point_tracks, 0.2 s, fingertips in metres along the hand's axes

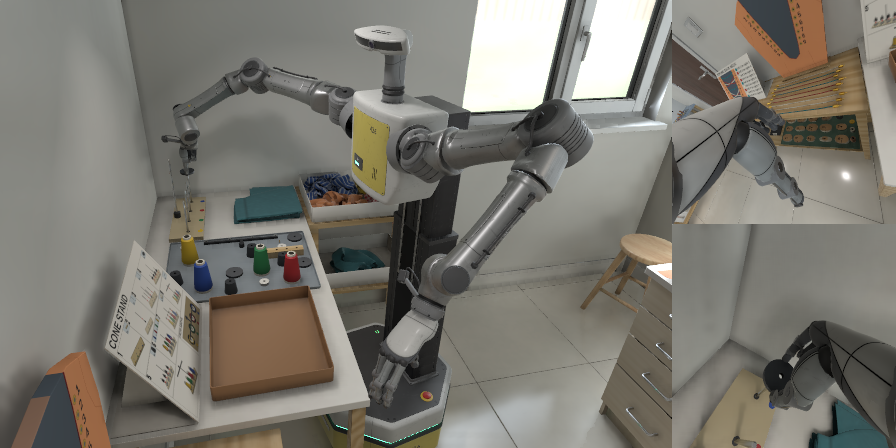R -622 -229 1977, -12 88 46, -21 -48 85, 32, tips 13 18 134, 17 84 135, 7 48 73, -11 45 65. L 119 308 959, -2 87 49, 67 -35 65, 104, tips 9 10 133, 25 -112 135, 6 -113 135, -11 -113 131. Base. Camera 948, 2 -87 -49
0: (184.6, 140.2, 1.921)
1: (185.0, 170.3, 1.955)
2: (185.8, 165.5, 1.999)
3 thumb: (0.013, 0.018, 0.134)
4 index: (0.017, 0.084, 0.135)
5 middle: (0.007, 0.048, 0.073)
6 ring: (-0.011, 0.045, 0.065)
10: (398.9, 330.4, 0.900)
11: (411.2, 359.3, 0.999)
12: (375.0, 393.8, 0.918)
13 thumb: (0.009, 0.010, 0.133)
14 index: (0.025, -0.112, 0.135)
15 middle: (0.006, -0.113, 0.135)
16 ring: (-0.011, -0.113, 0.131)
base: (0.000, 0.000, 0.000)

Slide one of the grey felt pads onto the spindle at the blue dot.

0: (185.2, 142.9, 1.926)
1: (185.7, 172.1, 1.966)
2: (186.2, 168.7, 1.997)
3 thumb: (0.013, 0.021, 0.133)
4 index: (0.017, 0.081, 0.135)
6 ring: (-0.011, 0.045, 0.064)
10: (398.8, 330.5, 0.900)
11: (411.1, 359.3, 0.999)
12: (375.0, 393.9, 0.918)
